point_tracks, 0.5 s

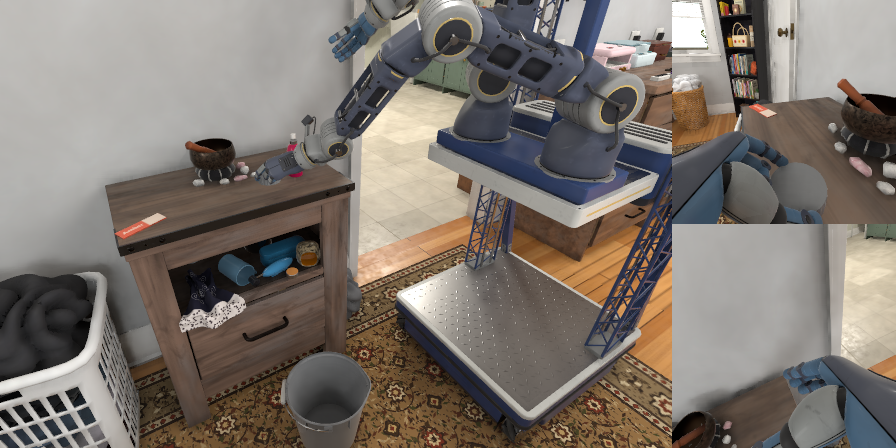R -4 -453 985, -84 51 17, 11 -15 98, 81, tips 13 -10 103, 18 89 104, 3 90 105, -11 90 102. L -171 -127 996, -43 25 87, 81 -31 49, 35, tips 13 -6 105, 13 -71 105, 5 -37 54, -8 -35 48. Camera 1205, 0 -85 -53
0: (374.1, 16.4, 0.965)
1: (331.3, 38.5, 0.936)
2: (335.7, 50.7, 1.035)
3: (0.013, -0.010, 0.103)
4: (0.018, 0.089, 0.104)
5: (0.003, 0.090, 0.105)
6: (-0.011, 0.090, 0.102)
10: (283.2, 155.0, 0.892)
11: (278.2, 171.0, 1.010)
12: (258.8, 176.4, 0.983)
13: (0.013, -0.006, 0.105)
14: (0.013, -0.071, 0.105)
15: (0.005, -0.037, 0.054)
16: (-0.008, -0.035, 0.048)

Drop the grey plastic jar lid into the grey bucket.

0: (376.2, 3.5, 0.975)
1: (331.9, 24.4, 0.953)
2: (339.0, 37.8, 1.051)
10: (308.6, 170.3, 0.810)
11: (297.4, 187.6, 0.924)
12: (282.5, 192.2, 0.904)
13: (0.013, -0.022, 0.104)
14: (0.014, -0.056, 0.104)
15: (0.005, -0.038, 0.053)
